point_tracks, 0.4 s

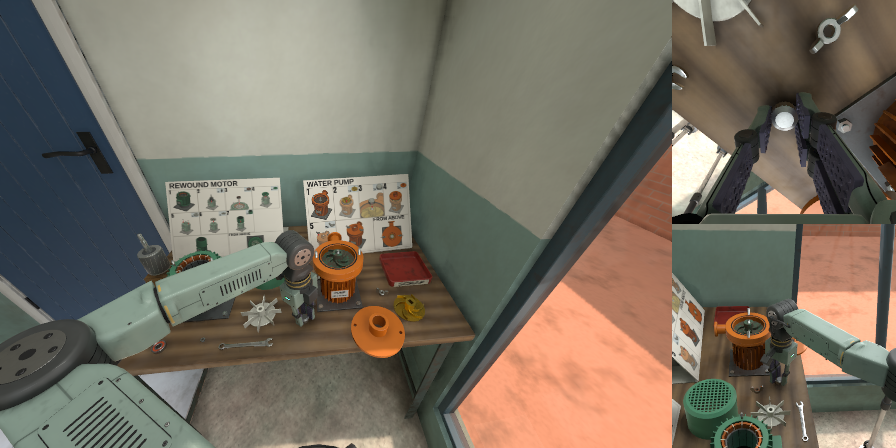R -93 261 638, 0 83 56, 58 -46 68, 22. Base. Camera 600, 0 -83 -56
0: (298.5, 286.2, 0.571)
1: (297.3, 320.2, 0.624)
2: (307.4, 309.3, 0.652)
base: (0.000, 0.000, 0.000)

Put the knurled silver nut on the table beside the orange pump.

0: (298.8, 288.6, 0.576)
1: (300.3, 319.1, 0.636)
2: (305.1, 313.9, 0.650)
